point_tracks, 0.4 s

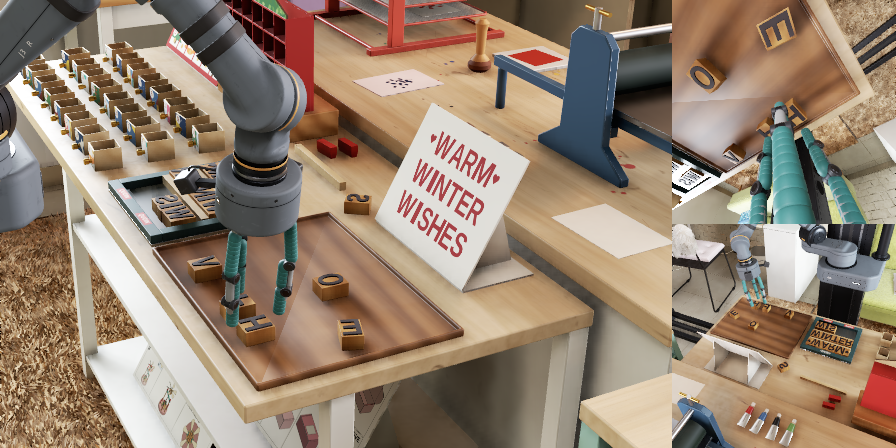R -108 97 1415, -10 80 59, 45 57 -69, 58. Base. Camera 766, 1 -90 -44
0: (254.8, 223.8, 1.344)
1: (237.3, 280.9, 1.442)
2: (261.8, 319.0, 1.388)
base: (0.000, 0.000, 0.000)

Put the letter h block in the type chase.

0: (255.0, 232.7, 1.349)
1: (237.6, 289.1, 1.447)
2: (262.1, 327.3, 1.393)
